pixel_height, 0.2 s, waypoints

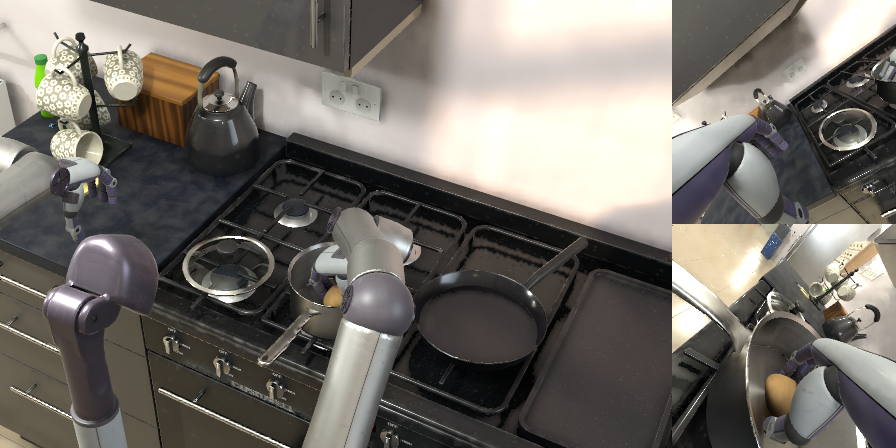R 28 1208 1277, 13 98 15, -77 0 64, 52, tips 17 16 137, 25 85 138, 6 85 138, -14 81 134. L -410 1028 1293, 6 99 13, -40 14 -91, 79, tips 16 -3 137, 27 -99 138, 5 -99 138, -16 -100 134. Camera 1272, 1 63 78, 100 -2 0

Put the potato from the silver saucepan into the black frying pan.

R339298064500500500498t500499500i499493499m500500500r500494500 L092214243500500500501t500500500i500500500m500500500r500500500
